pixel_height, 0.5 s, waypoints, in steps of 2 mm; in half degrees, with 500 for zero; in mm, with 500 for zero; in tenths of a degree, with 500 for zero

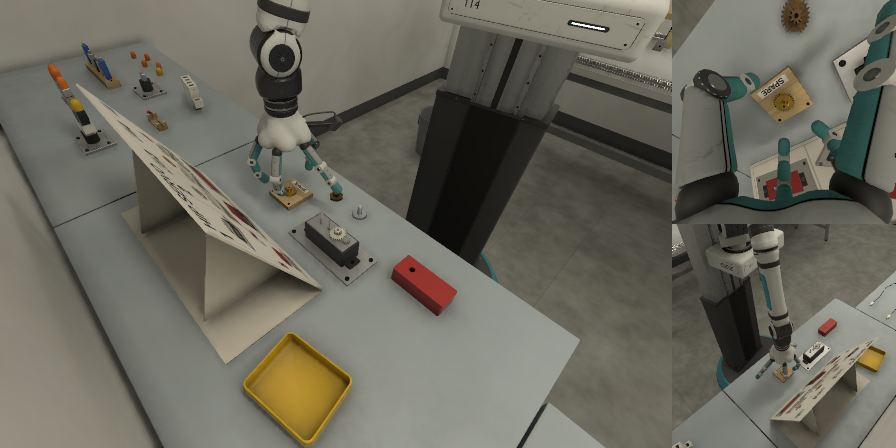R -90 455 569, 0 100 0, -73 0 -68, 84, tips 0 -56 147, 113 -37 129, 27 38 146, -28 38 147, -113 -37 129. Base. Camera 1334, 2 73 69, 100 -3 0

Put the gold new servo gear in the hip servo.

R287174440499499500467t500520490i500500500m491488486r509487486l500500500 B500500500
